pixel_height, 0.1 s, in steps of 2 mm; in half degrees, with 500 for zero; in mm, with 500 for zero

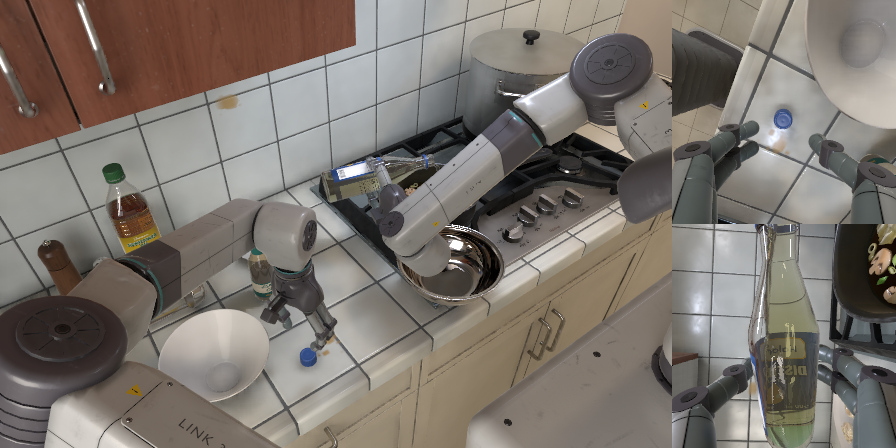R 47 617 849, -31 2 95, 10 99 2, 57, tips 0 -36 145, 12 38 147, -12 39 147. L -93 722 547, 0 100 0, -83 0 56, 51, tips 0 35 145, 12 -34 147, -12 -34 147. Camera 1724, -3 66 75, 100 5 0

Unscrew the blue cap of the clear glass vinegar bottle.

R372176554500500500485t500532490i500471494m500471494 L293317527500500500499t500499500i500500500m500500500
